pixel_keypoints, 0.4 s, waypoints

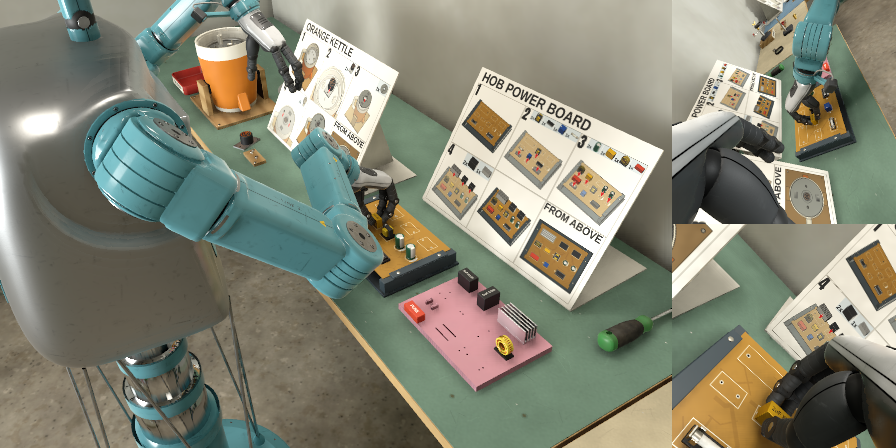R 79 -14 1282, 14 80 58, 88 -37 30, 7, tips 15 36 124, 23 58 125, 6 59 125. L -132 -296 1332, 8 80 60, -80 -30 51, 96, tips 15 12 123, 21 -106 124, 4 -106 125. Base. Camera 808, -8 -80 -60

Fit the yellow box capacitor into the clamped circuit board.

R533413499535492501543487499t503521492i498489496m499490495 L427200500
